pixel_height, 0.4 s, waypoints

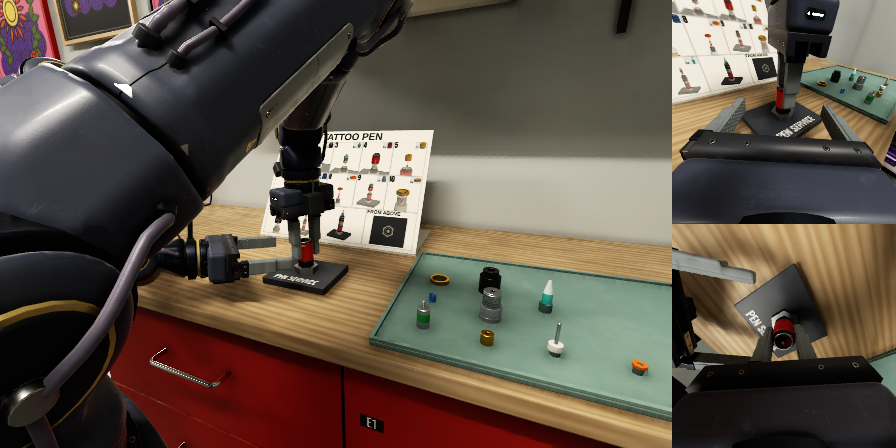R -64 228 603, 0 100 0, 78 0 63, 29. L -115 224 584, 92 9 39, 39 0 -92, 110. Base. Camera 288, -1 29 96, 100 3 0

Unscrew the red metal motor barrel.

R304248060500500500471 L276251064500500500500 B500500500
